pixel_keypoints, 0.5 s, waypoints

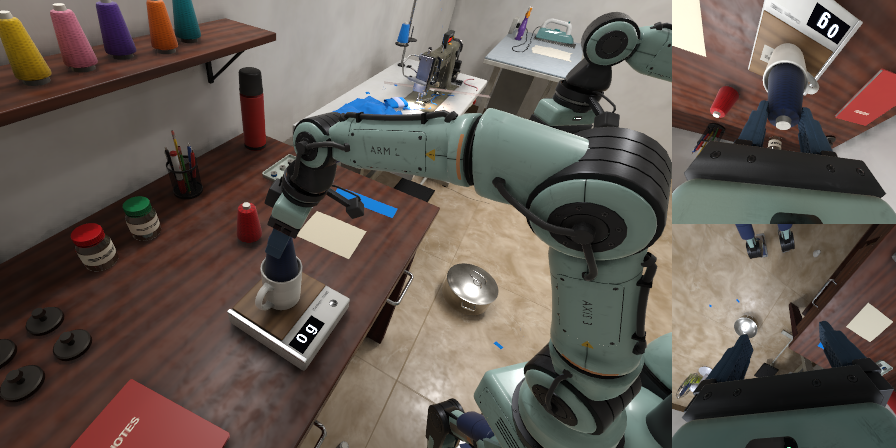R 395 -119 674, -9 73 68, -97 10 -24, 94. L -98 28 610, -37 62 69, -27 64 -72, 43. Camera 662, 9 -73 -68

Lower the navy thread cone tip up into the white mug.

R732321500 L464464523439546524451514516
